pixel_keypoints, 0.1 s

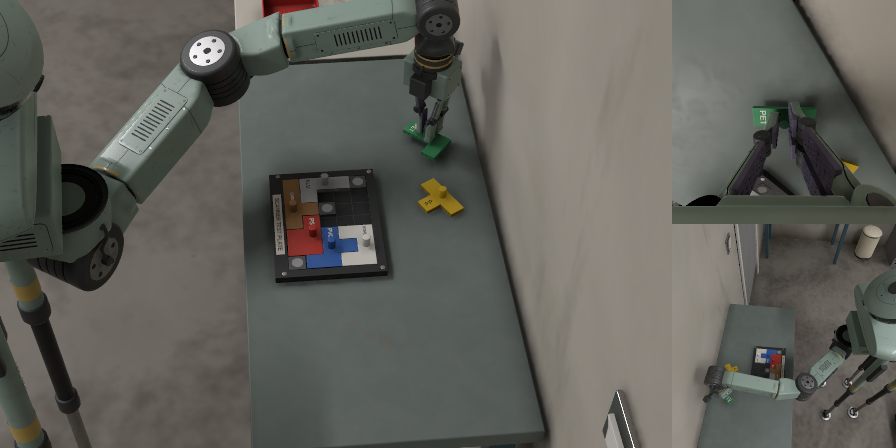R 159 -170 1912, 0 66 75, 83 42 -38, 11. Base. Camera 2262, 0 -66 -75

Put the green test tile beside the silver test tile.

R588263485578339485591347487 B500500500
